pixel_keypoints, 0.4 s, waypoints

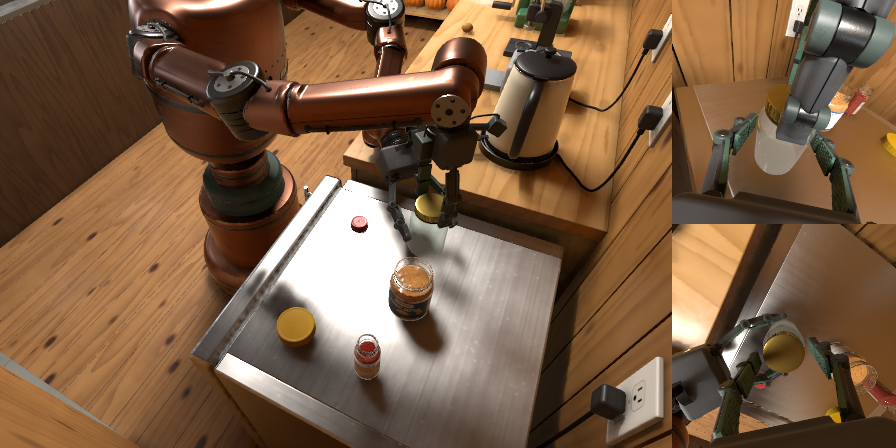R 188 -42 780, 5 66 75, 31 70 -64, 82. L 190 4 832, 31 92 -25, -95 27 -18, 90. Camera 704, -5 -65 -76

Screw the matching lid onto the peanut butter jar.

R585392444554445450604494455 L557381514550467513603444516
